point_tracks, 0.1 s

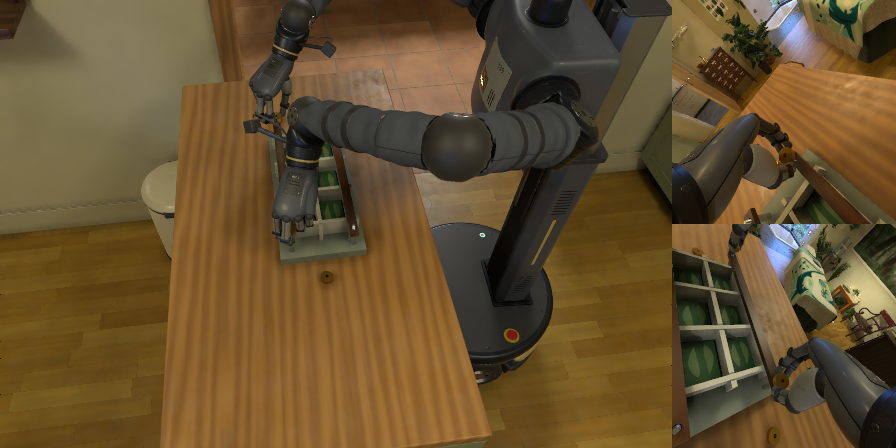R -136 -249 1250, 0 61 79, -63 61 -48, 19, tips 16 29 124, 24 61 125, 7 64 125, -10 43 56, -22 42 51. L -89 9 1045, 0 61 79, 25 -77 59, 19, tips 14 -30 124, 23 -64 125, 7 -64 125, -10 -43 56, -22 -42 51. Base. Camera 930, 0 -61 -79
0: (271.4, 71.4, 1.155)
1: (281.6, 110.5, 1.259)
2: (270.2, 119.1, 1.241)
3: (0.016, 0.029, 0.124)
4: (0.024, 0.061, 0.125)
5: (0.007, 0.064, 0.125)
6: (-0.010, 0.043, 0.056)
7: (-0.022, 0.042, 0.051)
10: (283.9, 186.6, 0.950)
11: (292.0, 220.1, 1.057)
12: (285.8, 235.8, 1.034)
13: (0.014, -0.030, 0.124)
14: (0.023, -0.064, 0.125)
15: (0.007, -0.064, 0.125)
16: (-0.010, -0.043, 0.056)
17: (-0.022, -0.042, 0.051)
base: (0.000, 0.000, 0.000)

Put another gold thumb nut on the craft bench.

0: (270.3, 71.7, 1.158)
1: (281.3, 110.5, 1.263)
2: (269.0, 119.4, 1.244)
3: (0.016, 0.028, 0.124)
4: (0.024, 0.063, 0.125)
5: (0.007, 0.066, 0.125)
6: (-0.011, 0.043, 0.056)
10: (284.1, 186.3, 0.950)
11: (290.9, 222.8, 1.052)
12: (287.1, 232.4, 1.038)
13: (0.015, -0.037, 0.122)
14: (0.023, -0.059, 0.124)
15: (0.006, -0.062, 0.124)
16: (-0.011, -0.042, 0.056)
17: (-0.021, -0.041, 0.051)
